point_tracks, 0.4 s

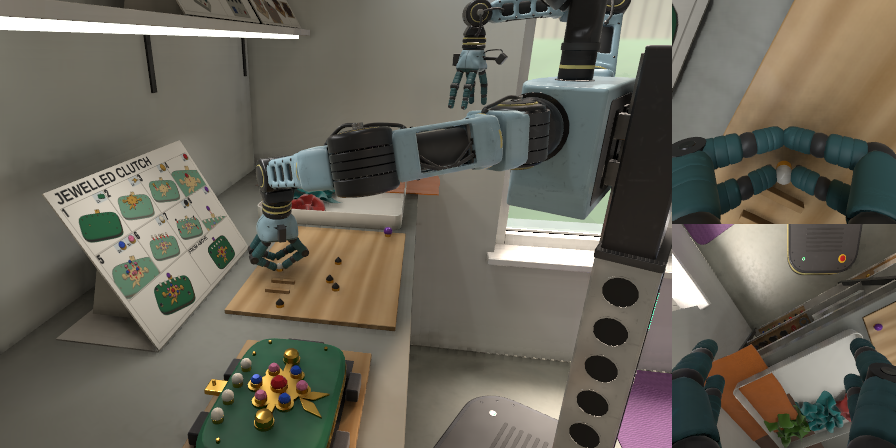R 362 -335 1273, 0 93 36, -62 28 -73, 112, tips 19 -66 131, 19 66 131, -19 66 131, -19 -66 131. L -128 94 1017, -5 87 48, 94 -12 32, 0, tips 19 6 108, 19 -7 108, -19 -13 109, -19 13 109. Base. Camera 476, 0 -93 -36
0: (471.8, 54.1, 1.230)
1: (476.8, 98.6, 1.321)
2: (456.7, 102.9, 1.225)
3: (0.019, -0.066, 0.131)
4: (0.019, 0.066, 0.131)
5: (-0.019, 0.066, 0.131)
6: (-0.019, -0.066, 0.131)
10: (276.1, 217.9, 0.959)
11: (281.1, 265.5, 1.020)
12: (272.1, 266.8, 1.014)
13: (0.019, 0.006, 0.108)
14: (0.019, -0.007, 0.108)
15: (-0.019, -0.013, 0.109)
16: (-0.019, 0.013, 0.109)
base: (0.000, 0.000, 0.000)

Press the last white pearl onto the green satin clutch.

0: (471.8, 54.1, 1.230)
1: (476.7, 98.6, 1.321)
2: (456.7, 102.9, 1.225)
10: (275.3, 211.9, 0.939)
11: (280.4, 260.8, 1.000)
12: (271.3, 262.2, 0.994)
13: (0.019, 0.005, 0.108)
14: (0.019, -0.004, 0.106)
15: (-0.019, -0.008, 0.106)
16: (-0.019, 0.008, 0.106)
